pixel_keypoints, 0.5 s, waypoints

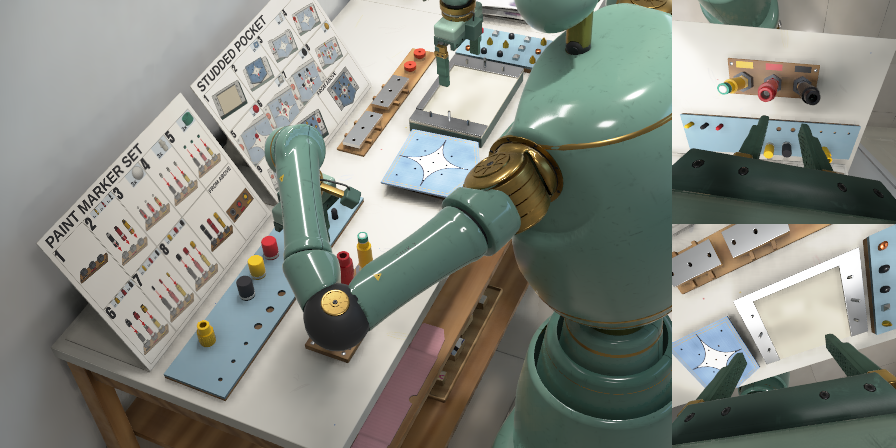R 251 -323 2073, 11 71 69, 58 -62 53, 110. L -37 37 1699, 12 71 69, -59 61 -52, 42. Base. Camera 1379, -11 -71 -69

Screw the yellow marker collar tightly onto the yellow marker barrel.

R620185500 L433465497448563494440525501 B500500500
